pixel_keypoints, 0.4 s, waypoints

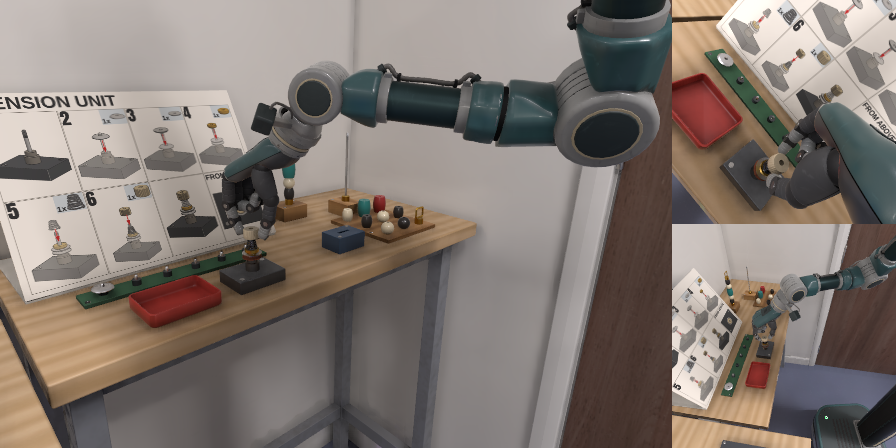R -124 6 669, -3 95 32, -90 -16 41, 14, tips 15 27 124, 16 67 125, 6 44 74, -10 40 66, -21 39 60. Base. Camera 1154, 2 -95 -31

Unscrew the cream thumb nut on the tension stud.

R412382500422506502407502498t501505500i500495500m500500500r500500500l500500499 B500500500
